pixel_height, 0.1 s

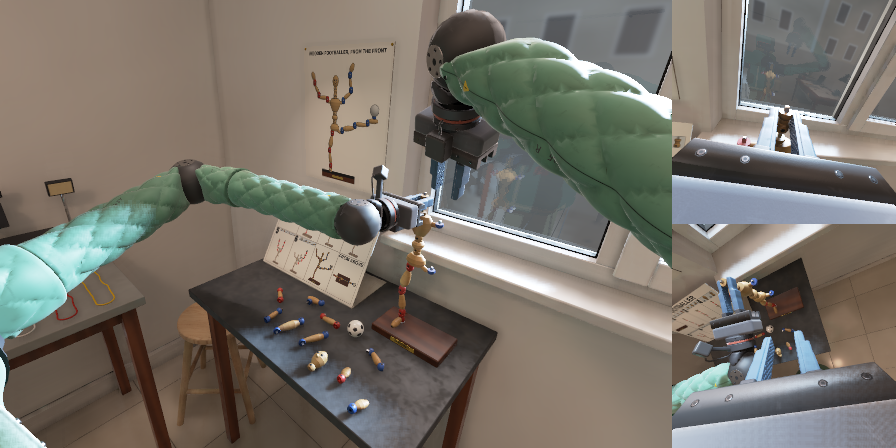R 186 155 530, 16 91 39, 64 21 -74, 29. L 206 249 729, 76 0 65, 65 -1 -76, 18. Camera 630, 1 39 92, 100 -2 0

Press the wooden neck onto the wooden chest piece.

R446185475 L422201378500500500482
